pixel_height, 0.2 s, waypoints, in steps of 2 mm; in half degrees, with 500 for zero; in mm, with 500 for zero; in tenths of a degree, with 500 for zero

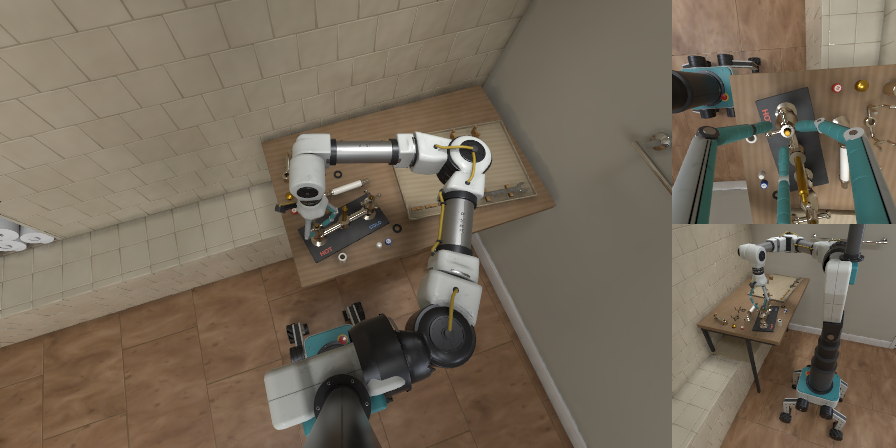R -64 889 337, 0 100 0, 27 0 96, 37, tips 0 -25 200, 22 13 200, -22 12 200. Base. Camera 1815, 0 93 36, 100 0 0

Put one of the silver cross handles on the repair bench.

R315227453500500500501t500500500i500500500m500501500 B500501500
